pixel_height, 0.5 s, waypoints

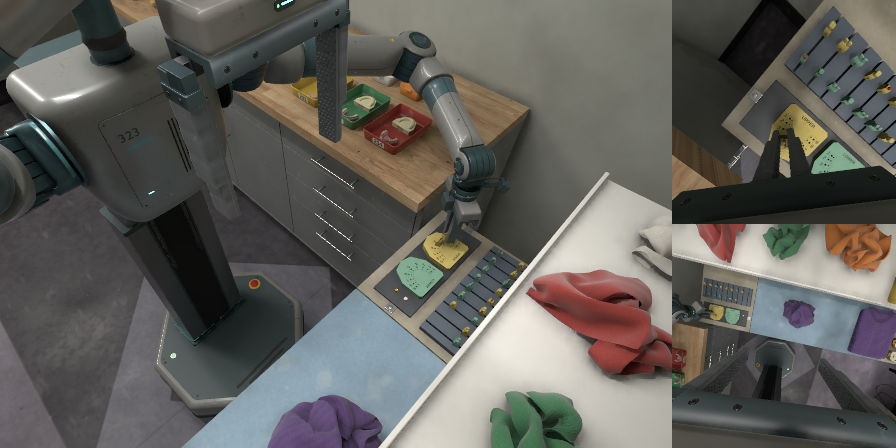R -52 264 292, 0 100 0, -65 0 -76, 128. L 302 862 665, 0 100 0, 9 0 -100, 14. Base. Camera 914, 0 77 63, 100 0 0

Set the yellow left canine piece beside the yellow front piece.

R281161650500500500500 L447236043500500500495 B500500500
